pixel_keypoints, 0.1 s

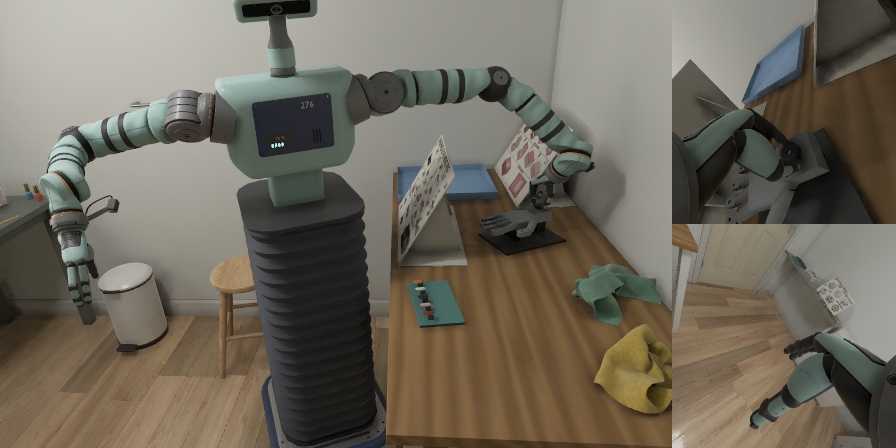R -483 123 904, 8 90 42, 27 39 -88, 81, tips 13 -10 103, 18 89 104, 3 90 105. L 608 -57 1375, 8 90 42, 52 32 -79, 11, tips 12 -22 104, 13 -55 105, 5 -37 57. Base. Camera 676, -8 -90 -42

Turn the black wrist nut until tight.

R235510500t500500500i500500500m500500500 L705413500703471503698468497t506466483i507533483m500500498 B500500500
